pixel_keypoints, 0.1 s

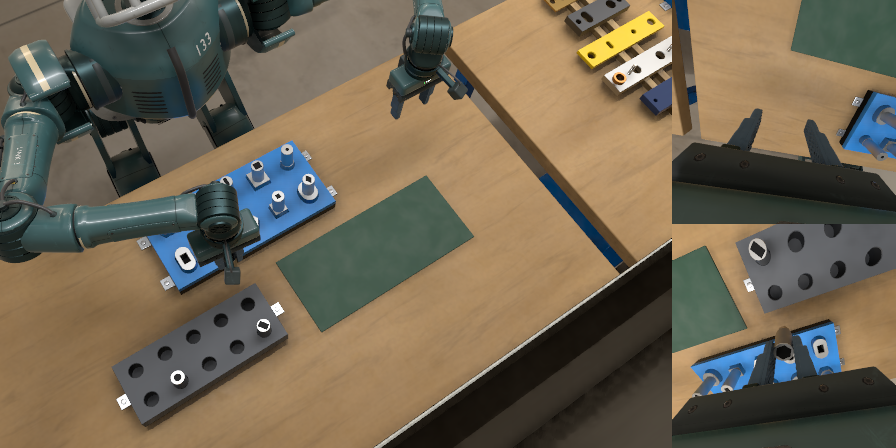R -192 61 1186, -7 41 91, -88 40 -25, 24. L 148 -238 1320, -7 41 91, -83 48 -28, 60. Base. Camera 1253, 6 -41 -91

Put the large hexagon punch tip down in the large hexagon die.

R394476515405515511394521516 L584265500 B500500500
